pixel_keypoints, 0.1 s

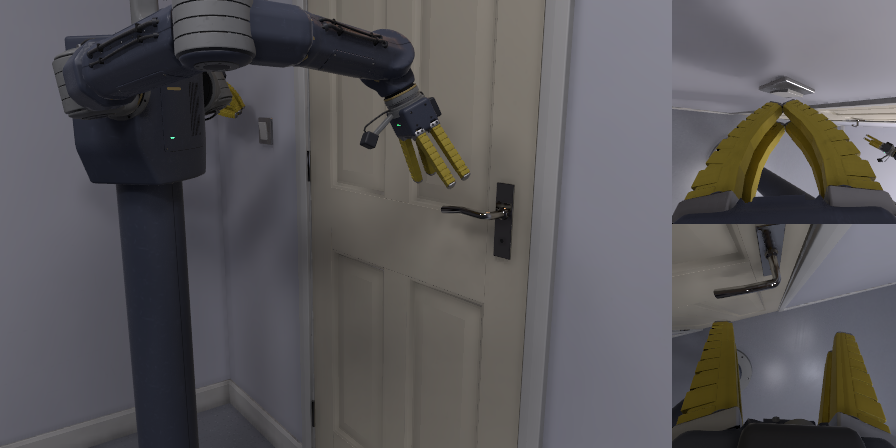R 193 -79 1065, 46 85 25, 26 14 -96, 110. L -314 -365 1906, 80 60 7, 50 -60 -62, 0. Camera 1241, -1 -98 -21

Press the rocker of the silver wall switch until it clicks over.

L375299500406328499403335499
